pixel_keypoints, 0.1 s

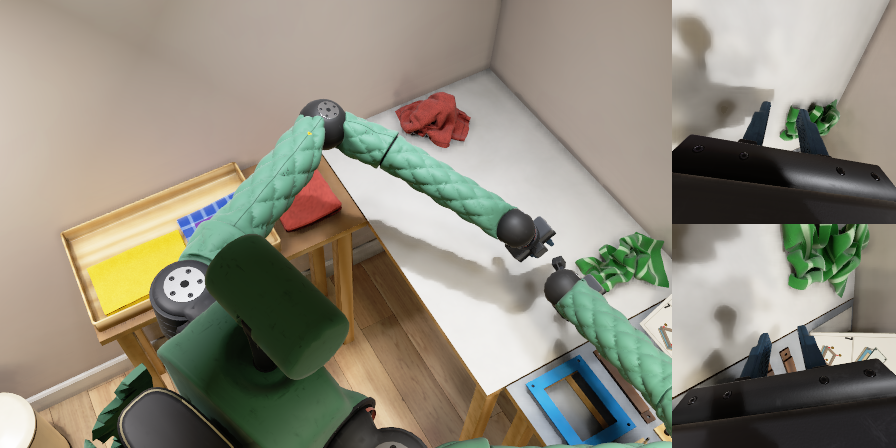R 607 192 1706, 54 24 81, 70 -66 -27, 36. L 521 60 1799, 54 24 81, 71 -65 -27, 36. Base. Camera 1620, -4 -57 -82

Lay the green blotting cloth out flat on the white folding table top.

R737606500 L688513504713520502697543501 B500500500
